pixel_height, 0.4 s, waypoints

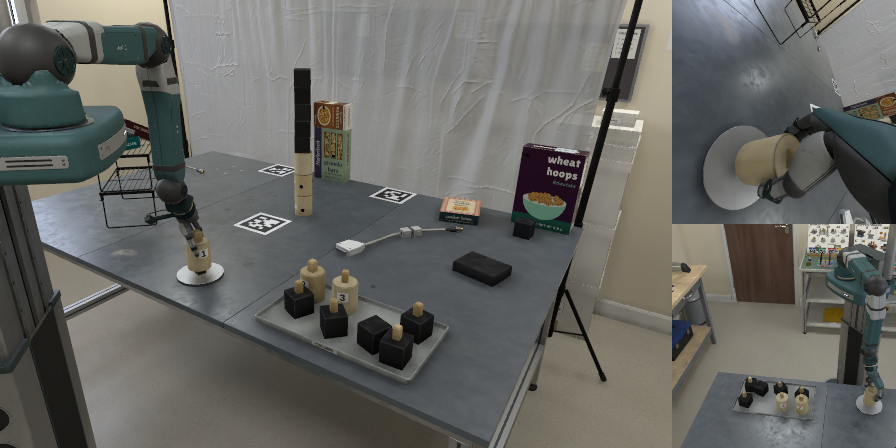R -403 634 1302, 26 96 -5, -16 9 98, 64, tips 15 4 124, 21 84 125, 4 83 126. Base. Camera 730, 1 39 92, 100 -1 0

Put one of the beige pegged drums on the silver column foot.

R197249086500498499485t500511500i499492499m500496500 B499500500
